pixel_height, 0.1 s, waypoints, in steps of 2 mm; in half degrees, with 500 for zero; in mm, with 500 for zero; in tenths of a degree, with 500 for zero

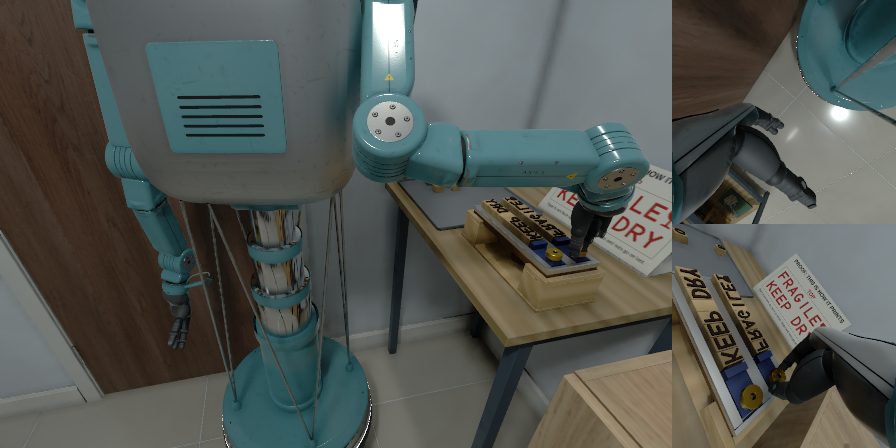R 416 366 498, 0 100 1, 81 0 59, 9, tips 15 30 124, 15 63 125, 6 45 63. L -435 726 611, -4 57 -82, 25 -79 -56, 96, tips 15 12 123, 21 -106 124, 4 -106 125. Base. Camera 1268, -1 52 85, 100 3 0

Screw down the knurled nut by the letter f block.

R578246451500500500505t500496500i500504500m500500500 L175342271500500500500t500500500 B500500500
